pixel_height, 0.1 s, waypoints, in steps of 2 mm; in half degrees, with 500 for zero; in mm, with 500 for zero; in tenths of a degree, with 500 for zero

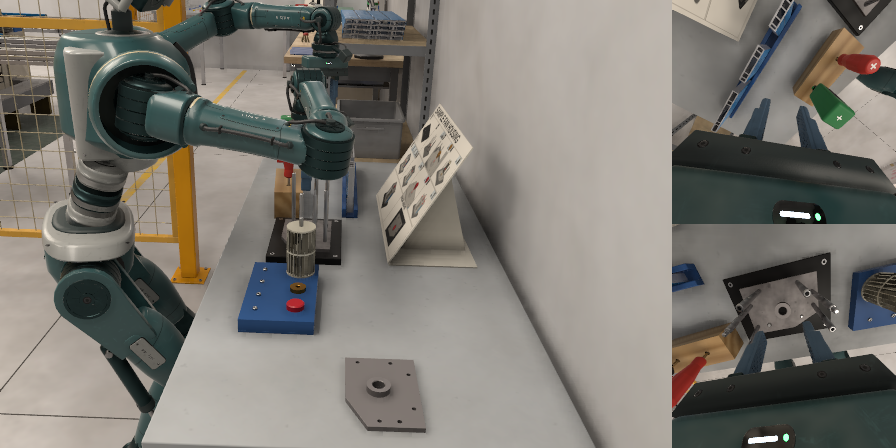R -48 438 1286, 0 100 1, 0 1 -100, 52. L -20 335 1599, 0 100 0, -92 0 -40, 38. Base. Camera 1390, 1 39 92, 100 -4 0

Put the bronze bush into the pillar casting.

R310170490500480500503 L323117508500502500500 B500500500
